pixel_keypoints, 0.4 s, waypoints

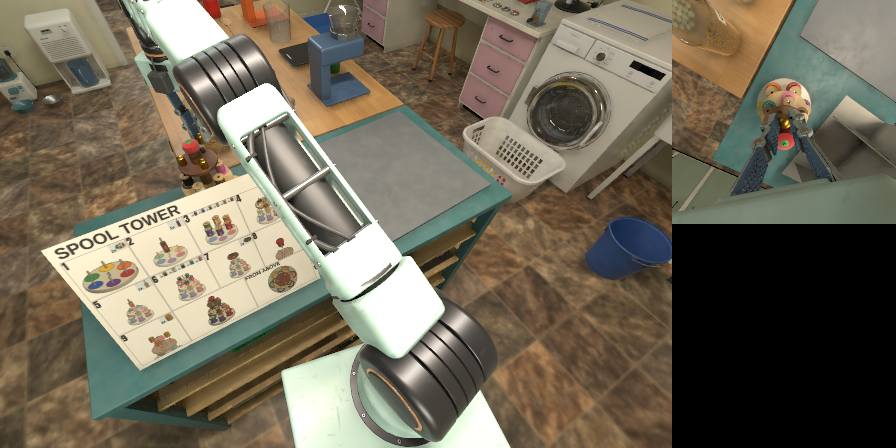R -324 -218 730, 1 58 81, 98 17 -13, 19. Base. Head -18 54. Camera 696, 0 -58 -81

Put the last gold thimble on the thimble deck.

R341298516356366513368369515 B500500500
